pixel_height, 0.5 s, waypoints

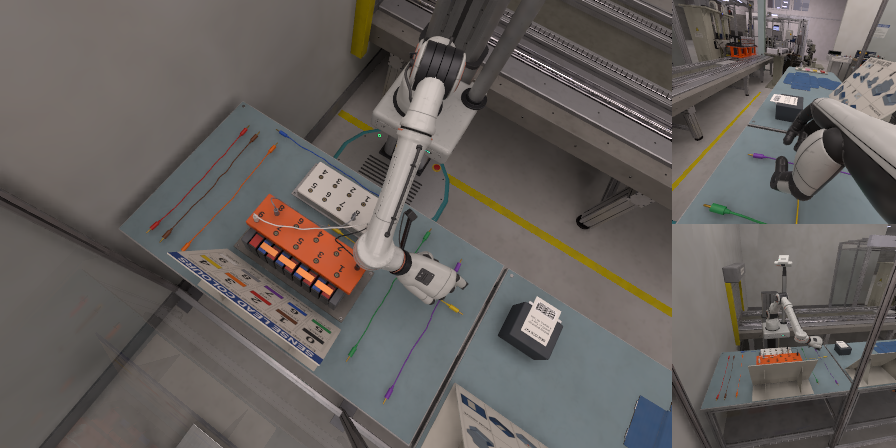R 353 1005 245, 44 85 29, 75 -17 -64, 12, tips 24 43 155, 25 91 157, 9 62 106, -14 57 94, -30 55 85. Base. Camera 1113, 5 94 35, 100 -5 0

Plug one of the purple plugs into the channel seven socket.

R455276060516484513499t501500500i500500500m500501500r500500500l500500500 B500500500
